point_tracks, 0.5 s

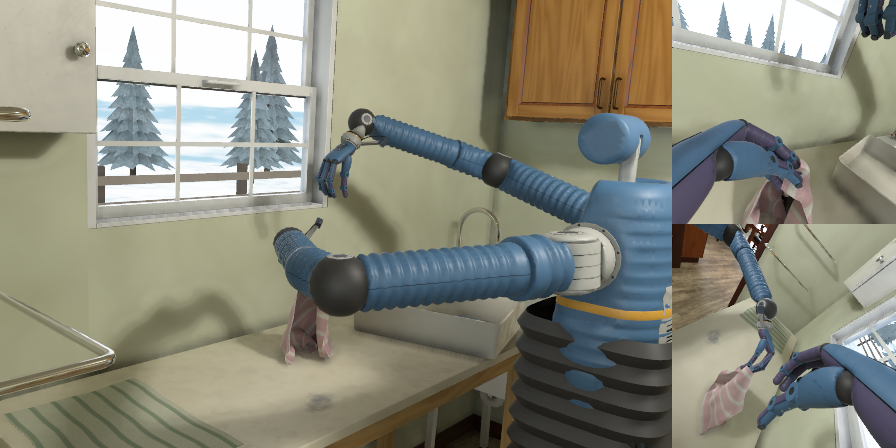R 9 -94 1948, -5 98 17, -71 8 -69, 40, tips 15 14 145, 23 69 142, 6 69 142, -11 69 138. L -66 129 1861, 54 50 68, 71 16 -69, 0, tips 15 -34 144, 25 -44 144, 6 -47 143, -11 -42 137. Camera 703, 5 -99 -16
0: (340.0, 151.9, 1.928)
1: (345.1, 191.3, 1.969)
2: (330.8, 192.3, 1.927)
3: (0.015, 0.014, 0.145)
4: (0.023, 0.069, 0.142)
5: (0.006, 0.069, 0.142)
6: (-0.011, 0.069, 0.138)
10: (287.5, 247.9, 1.780)
11: (314.4, 268.5, 1.854)
12: (309.6, 267.1, 1.868)
13: (0.015, -0.034, 0.144)
14: (0.025, -0.044, 0.144)
15: (0.006, -0.047, 0.143)
16: (-0.011, -0.042, 0.137)

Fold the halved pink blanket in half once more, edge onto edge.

0: (354.4, 157.3, 1.952)
1: (360.9, 196.8, 1.983)
2: (343.0, 196.7, 1.959)
3: (0.015, 0.013, 0.145)
10: (284.5, 208.7, 1.764)
11: (307.2, 240.0, 1.822)
12: (303.1, 238.4, 1.837)
13: (0.016, -0.047, 0.143)
14: (0.021, -0.034, 0.139)
15: (0.006, -0.041, 0.140)
